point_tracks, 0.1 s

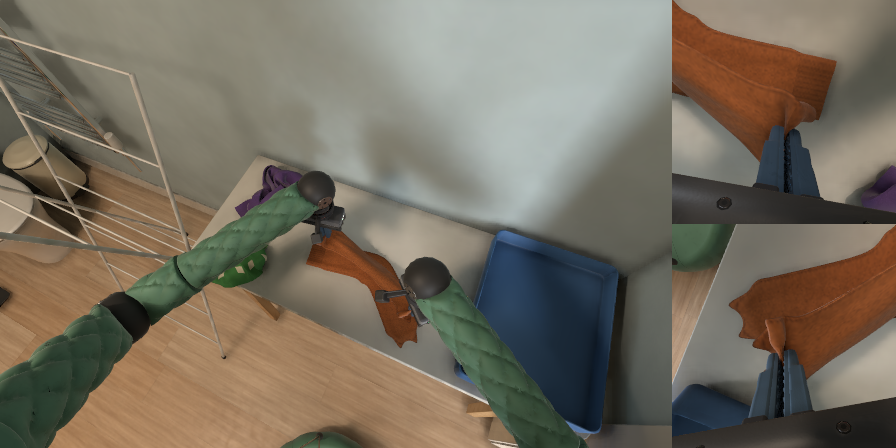R 190 208 855, 8 49 87, -30 -82 49, 3. L -27 24 979, 8 48 87, -95 -22 22, 3. Base. Camera 953, -8 -48 -87
0: (419.7, 293.1, 0.751)
1: (415.1, 313.1, 0.850)
2: (411.2, 304.1, 0.861)
10: (319.9, 209.3, 0.874)
11: (321.2, 230.6, 0.981)
12: (329.1, 232.5, 0.976)
base: (0.000, 0.000, 0.000)

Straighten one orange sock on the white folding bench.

0: (416.2, 298.3, 0.764)
1: (411.9, 316.6, 0.864)
2: (408.6, 309.0, 0.874)
10: (319.0, 215.2, 0.888)
11: (320.8, 235.6, 0.994)
12: (327.6, 237.3, 0.990)
